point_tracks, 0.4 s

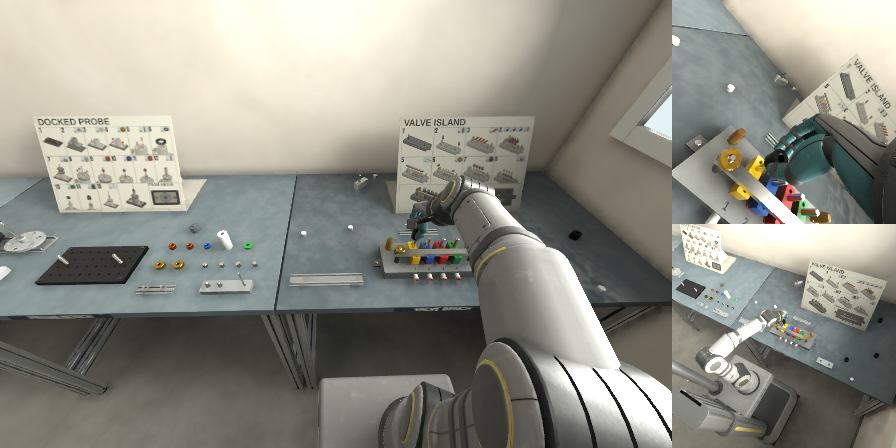R 201 20 610, 1 72 70, -3 -70 72, 16, tips 13 25 104, 18 54 105, 3 54 105. Base. Camera 551, 0 -72 -69
0: (428.1, 192.3, 0.526)
1: (417.5, 236.4, 0.597)
2: (413.7, 225.9, 0.623)
3: (0.013, 0.025, 0.104)
4: (0.018, 0.054, 0.105)
5: (0.003, 0.054, 0.105)
base: (0.000, 0.000, 0.000)

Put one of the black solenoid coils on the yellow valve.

0: (425.7, 198.2, 0.538)
1: (414.9, 238.6, 0.614)
2: (412.7, 232.4, 0.629)
3: (0.014, 0.036, 0.101)
4: (0.017, 0.046, 0.103)
5: (0.003, 0.051, 0.104)
